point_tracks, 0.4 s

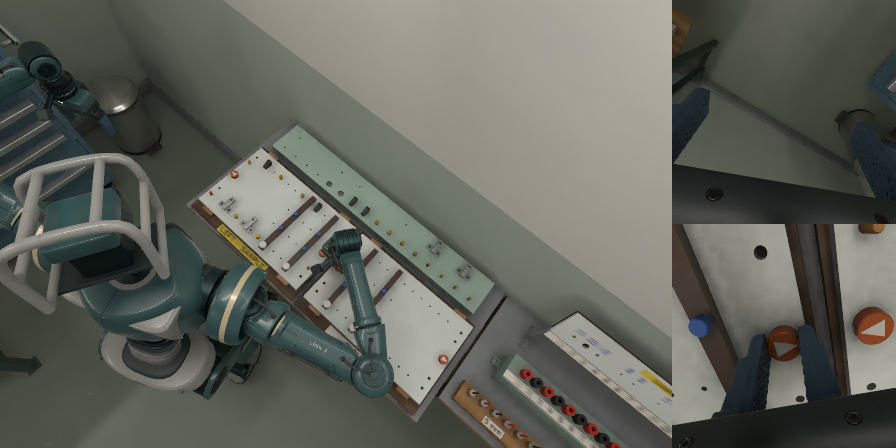R 9 124 1088, -8 38 92, -74 -64 20, 24. L -653 -268 986, -9 39 91, -94 -35 6, 110. Base. Camera 1047, 9 -39 -91
0: (342.0, 252.7, 0.977)
1: (343.7, 270.3, 1.083)
2: (332.6, 260.5, 1.092)
10: (62.9, 89.8, 0.876)
11: (67.5, 114.3, 0.990)
12: (111.2, 130.5, 0.982)
base: (0.000, 0.000, 0.000)

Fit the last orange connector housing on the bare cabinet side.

0: (342.0, 252.7, 0.977)
1: (345.6, 272.1, 1.082)
2: (330.8, 258.9, 1.094)
10: (63.1, 89.6, 0.876)
11: (67.6, 114.2, 0.990)
12: (111.4, 130.4, 0.982)
